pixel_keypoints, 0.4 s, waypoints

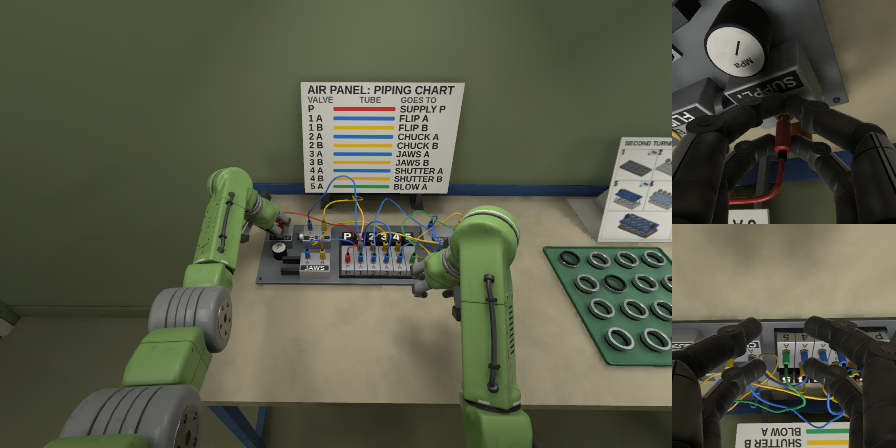R 203 126 676, 0 41 91, -100 0 0, 30, tips 18 -23 147, 18 23 147, -18 23 147, -18 -23 147. L -165 7 927, 24 34 91, -88 -32 36, 0, tips 18 7 146, 18 -5 146, -18 -12 146, -18 11 147. Base. Head 0 46. Camera 741, 0 -70 -72

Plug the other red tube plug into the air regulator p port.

R616564500607589500586589500t500500500i500500500m500500500r500500500 L422478500437500502445505498t500507500i500492500m500498500r500503499 B500500500
